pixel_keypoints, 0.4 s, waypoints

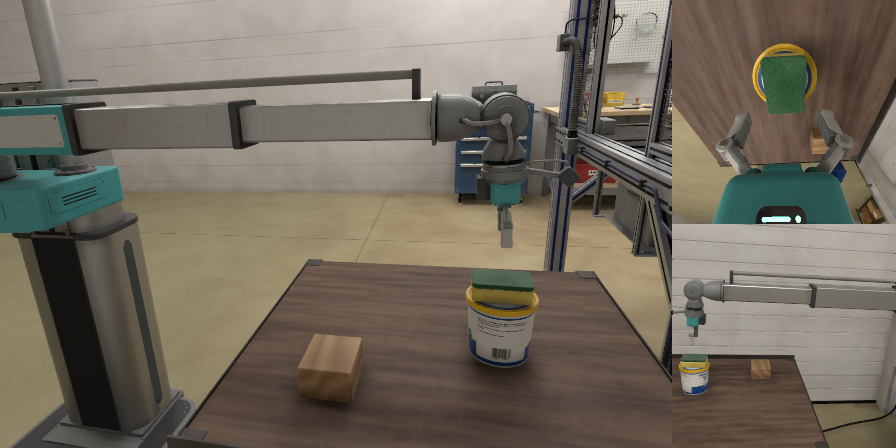R 275 24 728, 12 95 29, -27 31 -91, 70. Camera 1267, -5 -95 -31

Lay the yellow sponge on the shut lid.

done
